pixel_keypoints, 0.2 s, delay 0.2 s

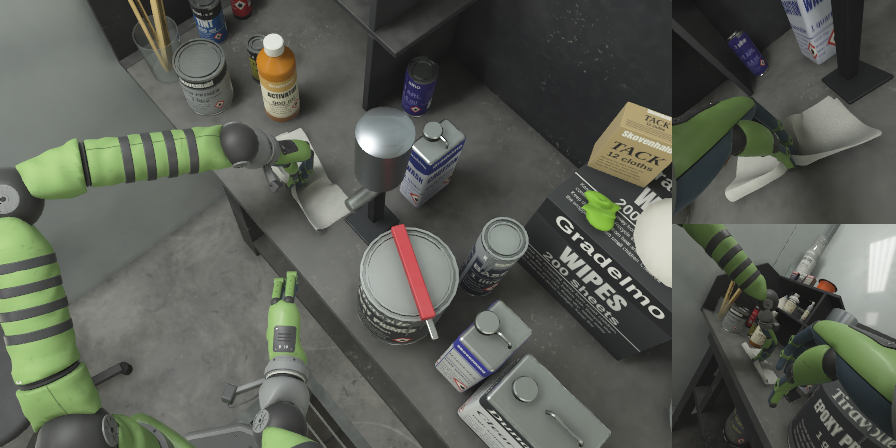R -83 139 1050, 3 -21 98, 4 -98 -21, 36, tips 15 15 146, 23 66 144, 6 67 144. L -91 -93 1294, -5 41 91, -80 53 -29, 0, tips 14 -31 146, 23 -44 145, 6 -45 144. Camera 1182, 0 -39 -92

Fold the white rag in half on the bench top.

R444612524452611520459566525t500500500i500500500m500500500 L456390499446443495467424503t501516500i500477499m500479500
